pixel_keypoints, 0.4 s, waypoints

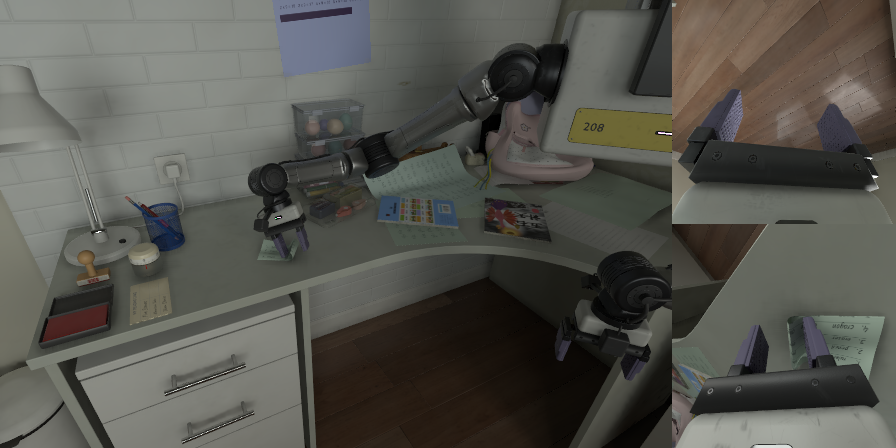R -101 57 887, 33 92 23, -94 29 18, 45. L 462 240 655, 0 87 49, 92 20 -35, 94. Camera 1263, 0 -87 -49

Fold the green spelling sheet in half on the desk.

R438466511473523513445541501 L780622500792713500719683500
